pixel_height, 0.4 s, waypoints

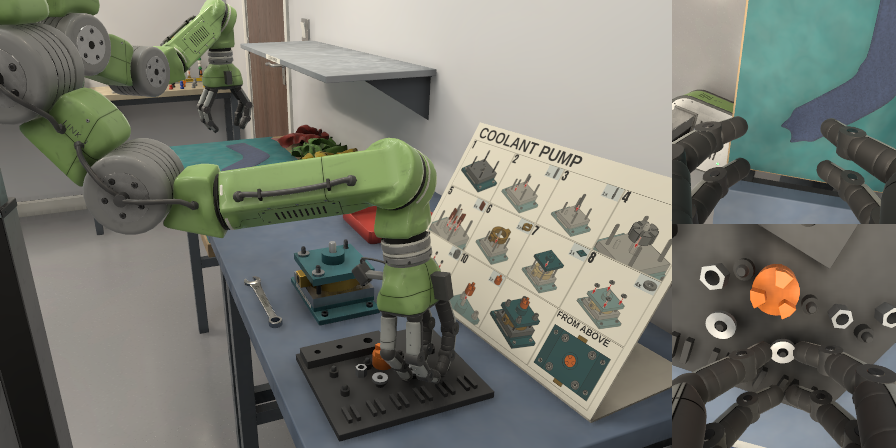R 108 451 611, 16 98 -13, 64 0 77, 14, tips 19 -16 146, 18 15 146, -18 8 144, -18 -9 144. L -280 311 1434, 0 100 0, 86 0 51, 55, tips 19 35 146, 18 -36 146, -18 -35 147, -18 35 146. Base. Camera 481, 0 38 93, 100 1 0

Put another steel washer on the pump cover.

R424359043500500500486t500514495i500480492m500487495r500513495 L225123170t500500500i500499500m500500500r500500500 B500500500
